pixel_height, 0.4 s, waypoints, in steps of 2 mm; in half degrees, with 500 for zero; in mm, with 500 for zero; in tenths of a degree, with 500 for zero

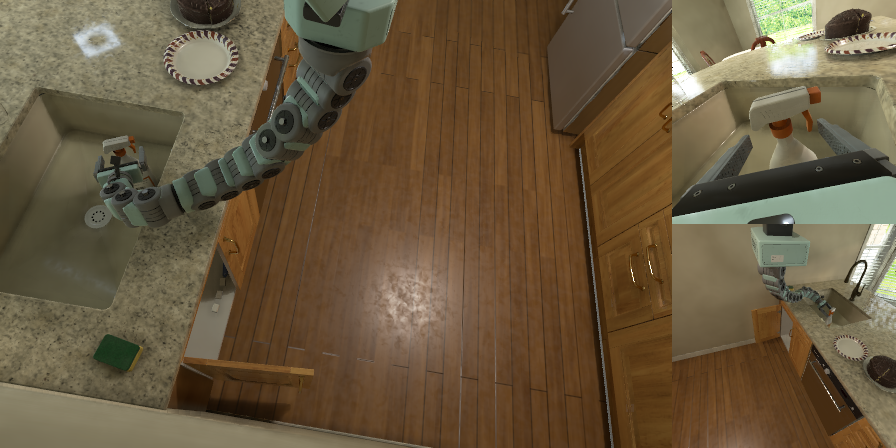R -580 1166 750, -31 44 85, 94 0 34, 110. Base. Camera 2074, 7 91 42, 100 -8 0

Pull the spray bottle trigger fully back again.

R121165465500498500500 B500500500
